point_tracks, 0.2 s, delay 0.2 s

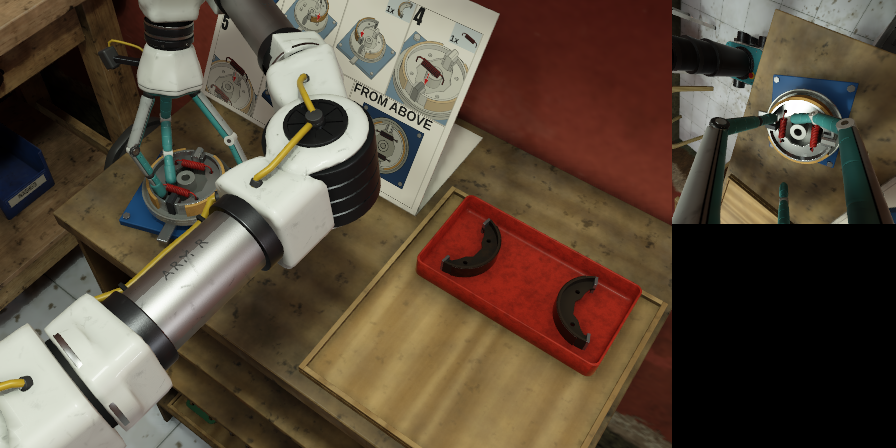R -226 -54 1029, -10 84 54, 66 -35 67, 90, tips 0 -18 199, 15 10 198, -103 59 190. Base. Camera 858, 0 -59 -81
0: (169.8, 103.5, 0.964)
1: (138.3, 196.7, 0.992)
2: (202.5, 171.4, 1.065)
3: (0.000, -0.018, 0.199)
4: (0.015, 0.010, 0.198)
5: (-0.103, 0.059, 0.190)
base: (0.000, 0.000, 0.000)

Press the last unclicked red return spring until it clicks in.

0: (168.6, 98.9, 0.958)
1: (137.6, 192.6, 0.986)
2: (201.1, 167.9, 1.058)
3: (0.000, -0.016, 0.199)
4: (0.015, 0.010, 0.199)
5: (-0.102, 0.058, 0.190)
